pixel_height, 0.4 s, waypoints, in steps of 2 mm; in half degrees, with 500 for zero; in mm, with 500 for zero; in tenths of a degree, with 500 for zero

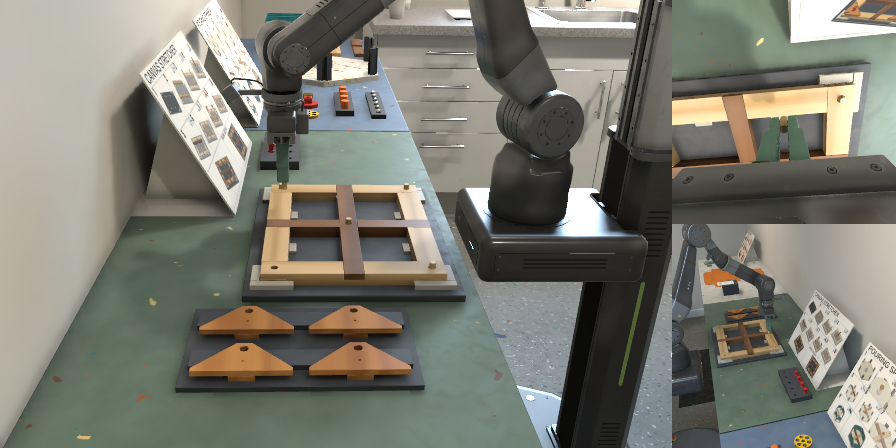R -85 451 1187, 0 100 1, -3 -1 100, 9. Base. Camera 1396, 1 42 91, 100 -2 0

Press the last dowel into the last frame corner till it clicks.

R276207472499500500491 B500500500
